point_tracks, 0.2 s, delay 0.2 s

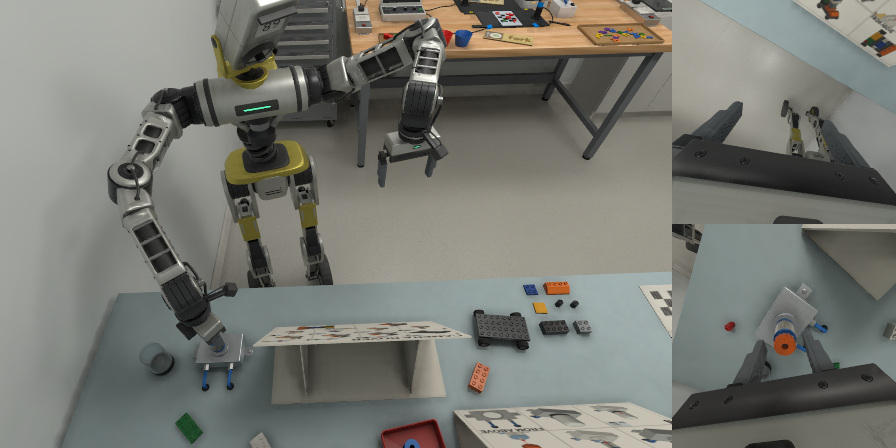R -296 265 880, 1 63 78, 76 50 -41, 50. L 166 -114 884, 1 63 77, -96 22 -17, 110. Base. Camera 958, -1 -63 -77
0: (195.1, 312.1, 0.787)
1: (201.3, 325.4, 0.895)
2: (219.7, 343.9, 0.866)
10: (412.0, 133.9, 0.791)
11: (378.8, 180.6, 0.873)
12: (429.5, 169.8, 0.895)
base: (0.000, 0.000, 0.000)

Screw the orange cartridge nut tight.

0: (195.1, 312.2, 0.786)
1: (195.2, 337.2, 0.876)
2: (225.4, 331.8, 0.884)
10: (412.0, 134.0, 0.791)
11: (378.8, 180.7, 0.873)
12: (429.5, 169.9, 0.895)
